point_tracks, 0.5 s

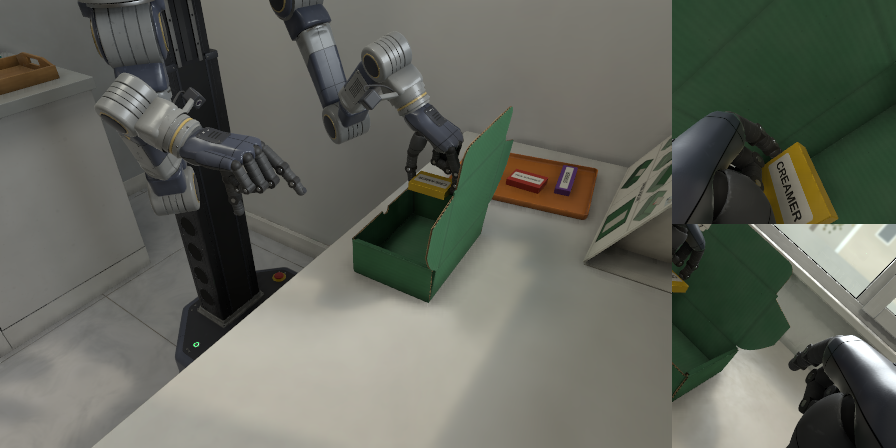R -103 -38 712, 44 80 41, 85 -23 -47, 72, tips 15 -12 123, 15 106 123, 6 44 74, -10 40 66, -22 39 60. L 180 -78 868, 4 82 58, -82 -30 48, 46, tips 15 -5 124, 15 -86 125, 6 -45 62, -11 -42 56, -22 -42 51. Base. Camera 565, -4 -82 -57
0: (224.1, 127.9, 0.663)
1: (243.7, 205.3, 0.733)
2: (291.4, 189.8, 0.690)
3: (0.015, -0.012, 0.123)
4: (0.015, 0.106, 0.123)
5: (0.006, 0.044, 0.074)
6: (-0.010, 0.040, 0.066)
7: (-0.022, 0.039, 0.060)
10: (438.2, 119.3, 0.799)
11: (416.2, 176.2, 0.884)
12: (449.1, 185.5, 0.852)
13: (0.015, -0.005, 0.124)
14: (0.015, -0.086, 0.125)
15: (0.006, -0.045, 0.062)
16: (-0.011, -0.042, 0.056)
17: (-0.022, -0.042, 0.051)
base: (0.000, 0.000, 0.000)

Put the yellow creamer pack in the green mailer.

0: (223.5, 128.2, 0.662)
1: (243.5, 205.6, 0.733)
2: (290.9, 190.1, 0.690)
6: (-0.009, 0.040, 0.067)
7: (-0.021, 0.039, 0.060)
10: (414.7, 165.3, 0.758)
11: (398.0, 221.5, 0.840)
12: (423.6, 230.5, 0.815)
13: (0.016, -0.022, 0.124)
14: (0.016, -0.069, 0.124)
